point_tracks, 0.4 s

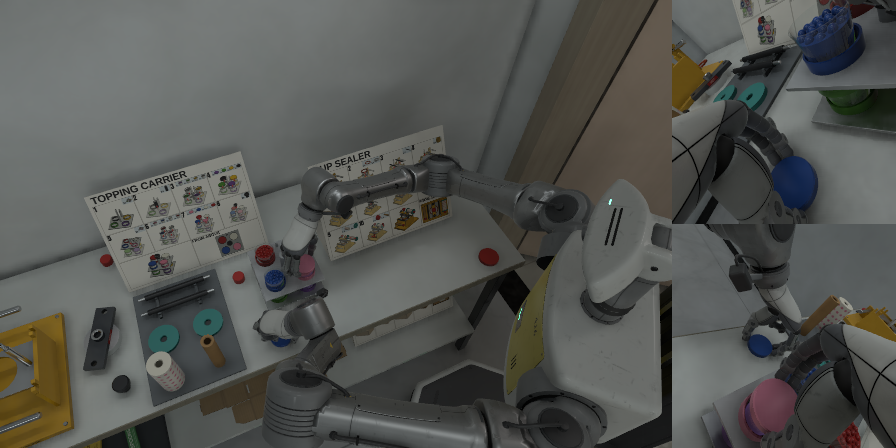R -89 106 1261, 0 60 80, -58 65 -49, 55, tips 12 11 134, 26 82 135, 7 83 135, -10 44 67. L -151 294 1256, 0 59 81, 96 22 -16, 55, tips 12 -10 134, 26 -81 135, 7 -82 135, -11 -44 68. Base. Camera 1203, -1 -59 -81
0: (299.2, 236.6, 1.165)
1: (310.2, 252.8, 1.279)
2: (293.1, 272.1, 1.242)
3: (0.012, 0.011, 0.134)
4: (0.026, 0.082, 0.135)
5: (0.007, 0.083, 0.135)
6: (-0.010, 0.044, 0.067)
10: (273.8, 313.8, 1.159)
11: (291.7, 336.6, 1.250)
12: (265.3, 329.4, 1.262)
13: (0.012, -0.010, 0.134)
14: (0.026, -0.081, 0.135)
15: (0.007, -0.082, 0.135)
16: (-0.011, -0.044, 0.068)
base: (0.000, 0.000, 0.000)

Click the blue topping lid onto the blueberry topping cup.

0: (299.0, 235.6, 1.162)
1: (310.4, 251.4, 1.278)
2: (292.6, 271.6, 1.239)
3: (0.012, 0.010, 0.134)
4: (0.026, 0.083, 0.135)
5: (0.007, 0.085, 0.135)
10: (272.9, 309.7, 1.139)
11: (288.1, 332.4, 1.232)
12: (266.7, 326.5, 1.241)
13: (0.012, -0.015, 0.134)
14: (0.026, -0.080, 0.135)
15: (0.007, -0.080, 0.135)
